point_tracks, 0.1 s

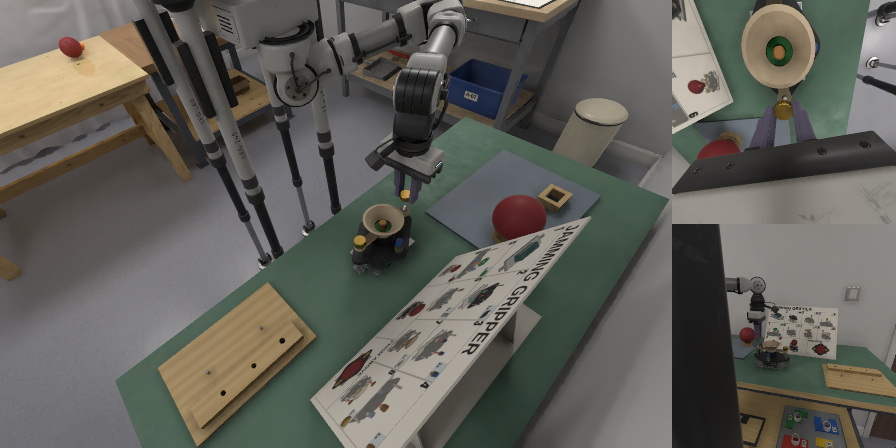R 148 -64 661, 10 63 77, -73 -48 48, 24. Base. Camera 618, -9 -63 -77
0: (410.6, 145.4, 0.569)
1: (414.5, 197.0, 0.651)
2: (396.9, 187.9, 0.672)
base: (0.000, 0.000, 0.000)

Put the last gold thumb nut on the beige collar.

0: (410.5, 147.7, 0.573)
1: (412.3, 197.6, 0.658)
2: (398.8, 190.6, 0.674)
